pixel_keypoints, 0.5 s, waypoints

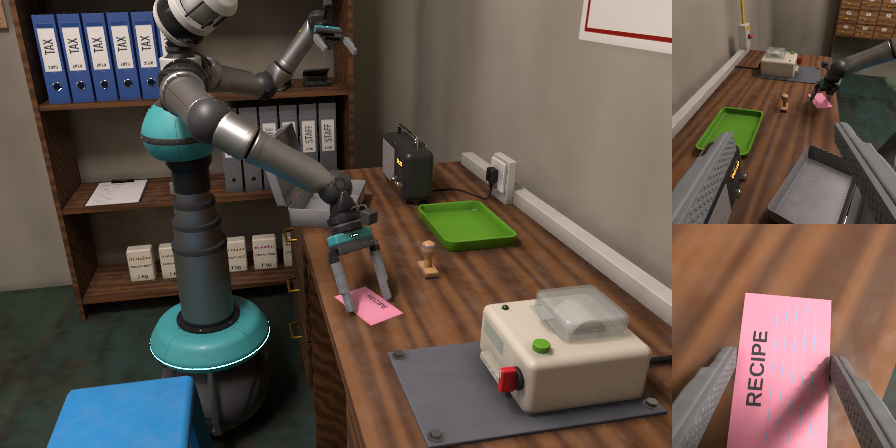R 63 147 1122, 28 96 -6, -85 22 -48, 76. L 10 -501 1656, 29 61 -73, -94 3 -35, 80. Camera 588, -2 -92 -39

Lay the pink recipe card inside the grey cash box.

R514496486550576486512595487 L491216500
